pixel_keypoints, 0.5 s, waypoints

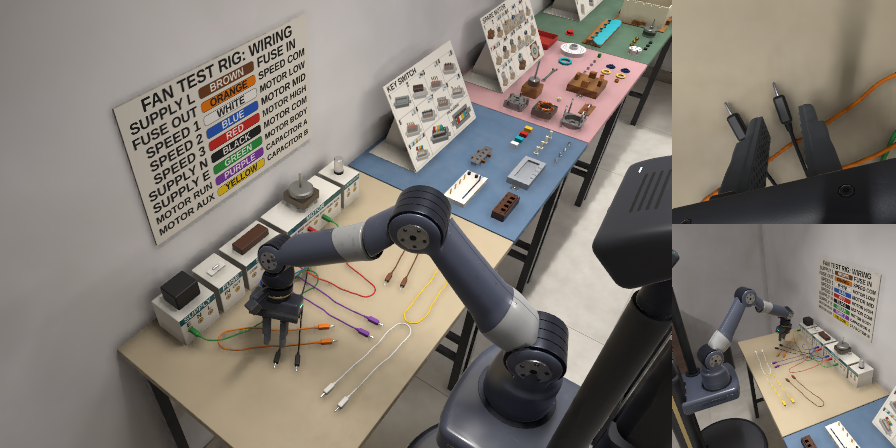R -139 264 1245, -8 90 43, -97 -18 18, 26. Base. Camera 1906, 0 -73 -68

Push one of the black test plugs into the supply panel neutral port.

R441627526450693526431689524 B500500500
